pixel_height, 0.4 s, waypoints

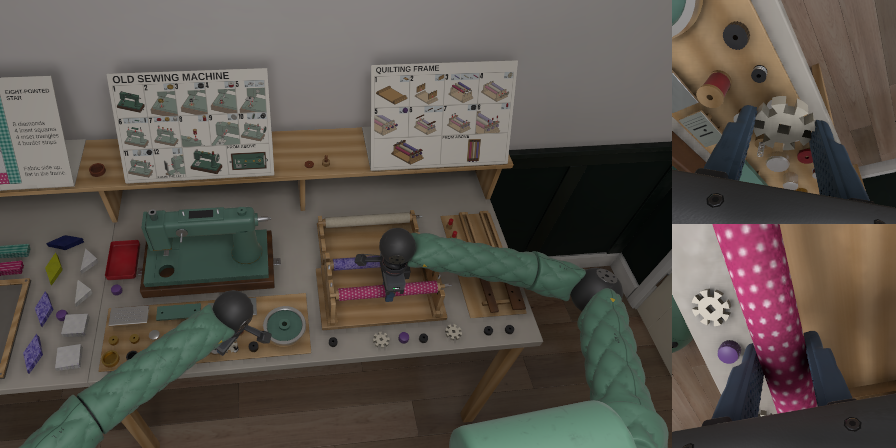R 191 1273 776, 0 100 0, -11 0 99, 33. L -221 1265 614, -18 98 11, -52 0 -85, 44. Base. Camera 1391, 3 78 62, 100 -4 0

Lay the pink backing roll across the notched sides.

R386293105500500500490 L227341126500500500490
